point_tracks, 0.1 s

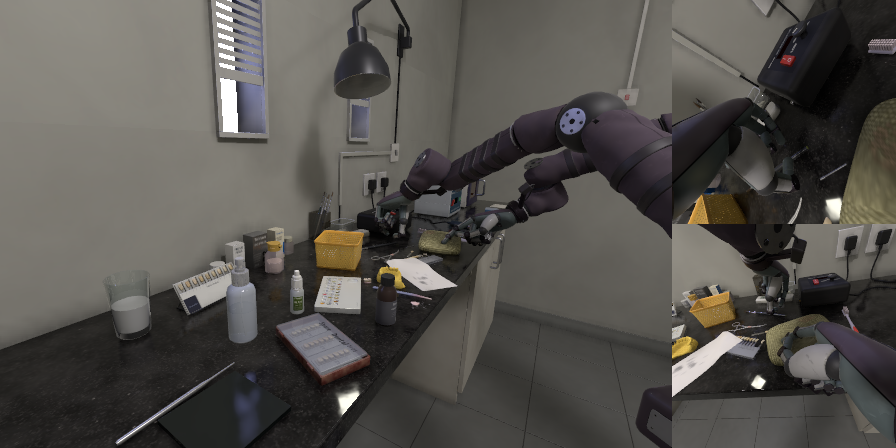R 363 70 892, -54 80 -27, -64 -19 74, 0, tips 35 89 106, 29 117 141, 5 31 67, -9 30 61, -21 30 56. L 163 43 1003, -18 98 12, 56 20 -81, 9, tips 16 -23 122, 16 -60 123, 7 -35 79, -9 -32 70, -22 -32 62. Camera 1055, 2 -97 -23
0: (489.2, 213.7, 0.924)
1: (474.1, 250.1, 0.885)
2: (467.0, 248.3, 0.900)
3: (0.035, 0.089, 0.106)
4: (0.029, 0.117, 0.141)
5: (0.005, 0.031, 0.067)
6: (-0.009, 0.030, 0.061)
7: (-0.021, 0.030, 0.056)
10: (397.1, 198.0, 0.988)
11: (392.5, 238.5, 0.992)
12: (385.8, 236.2, 1.015)
13: (0.016, -0.023, 0.122)
14: (0.016, -0.060, 0.123)
15: (0.007, -0.035, 0.079)
16: (-0.009, -0.032, 0.070)
17: (-0.022, -0.032, 0.062)

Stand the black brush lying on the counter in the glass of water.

0: (488.8, 214.5, 0.925)
1: (474.2, 251.0, 0.885)
2: (467.1, 249.3, 0.900)
4: (0.027, 0.115, 0.141)
5: (0.005, 0.031, 0.068)
10: (397.2, 198.2, 0.989)
11: (392.5, 238.7, 0.992)
12: (385.8, 236.4, 1.015)
15: (0.007, -0.035, 0.080)
